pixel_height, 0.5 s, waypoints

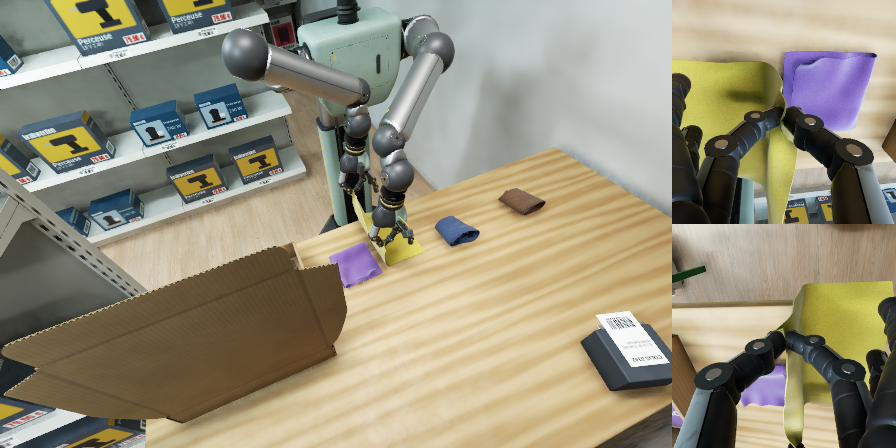R -28 670 741, -14 99 -5, 92 15 35, 0, tips 0 -6 145, 23 78 145, 0 6 148, -23 78 145. L 53 689 530, -15 99 -5, -93 -15 -35, 0, tips 0 7 146, 23 -77 145, 0 -5 148, -23 -77 145. Base. Camera 805, -9 74 66, 99 12 0

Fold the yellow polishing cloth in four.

R362189118504500490500t500512495i500500500m500481490r500501500 L393239103504500490501t500487494i500500500m500520490r500500500 B500500500
